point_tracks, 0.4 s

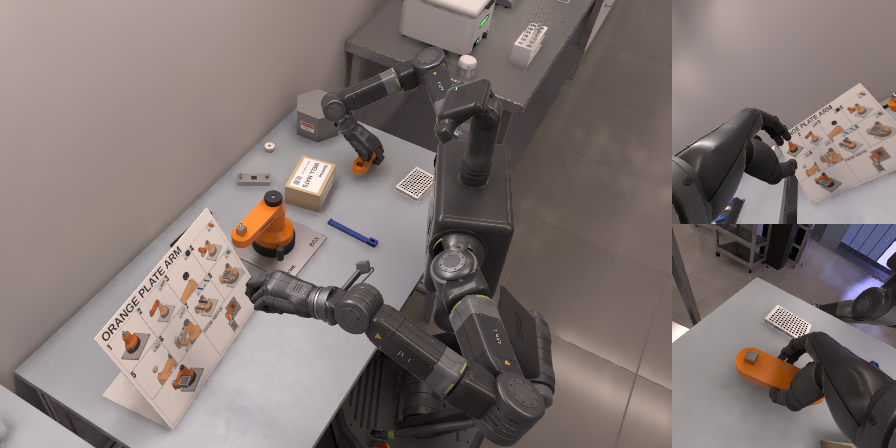R 103 -214 2099, 7 51 86, 86 41 -31, 40, tips 15 18 124, 24 73 126, 6 73 125, -10 41 57, -21 41 52. L -137 149 1293, -54 41 73, 74 64 19, 30, tips 15 -24 124, 24 -69 126, 6 -69 125, -10 -40 66, -22 -40 59. Base. Camera 1423, 7 -68 -73
0: (366.6, 131.3, 1.996)
1: (359.3, 151.5, 2.108)
2: (375.9, 158.7, 2.090)
3: (0.015, 0.018, 0.124)
4: (0.024, 0.073, 0.126)
5: (0.006, 0.073, 0.125)
6: (-0.010, 0.041, 0.057)
7: (-0.021, 0.041, 0.052)
10: (295.3, 278.6, 1.205)
11: (274.1, 307.9, 1.298)
12: (254.6, 292.0, 1.288)
13: (0.015, -0.024, 0.124)
14: (0.024, -0.069, 0.126)
15: (0.006, -0.069, 0.125)
16: (-0.010, -0.040, 0.066)
17: (-0.022, -0.040, 0.059)
base: (0.000, 0.000, 0.000)

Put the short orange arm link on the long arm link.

0: (361.4, 129.3, 1.898)
1: (358.3, 151.5, 2.009)
2: (369.9, 158.7, 1.990)
3: (0.017, 0.047, 0.117)
4: (0.023, 0.058, 0.122)
5: (0.005, 0.060, 0.121)
6: (-0.011, 0.042, 0.057)
7: (-0.022, 0.041, 0.051)
10: (295.5, 278.8, 1.205)
11: (274.3, 308.0, 1.298)
12: (254.7, 292.2, 1.288)
13: (0.015, -0.024, 0.125)
